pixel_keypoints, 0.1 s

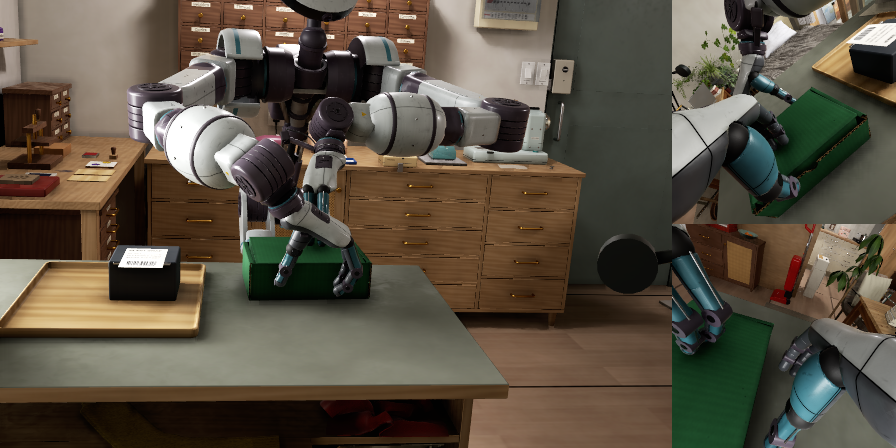R -28 104 1424, -9 88 47, 100 9 3, 87, tips 14 -15 150, 30 91 155, 6 92 155. L -43 18 1576, -4 98 17, 1 -17 98, 55, tips 21 -20 153, 30 -95 154, 6 -96 155. Base. Camera 1361, 6 -97 -24

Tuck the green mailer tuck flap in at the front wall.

R490497500458580500512586500t500500500i500500500m500500500 L482431491479507498478523504t500500500i500501500m500500500 B500500500
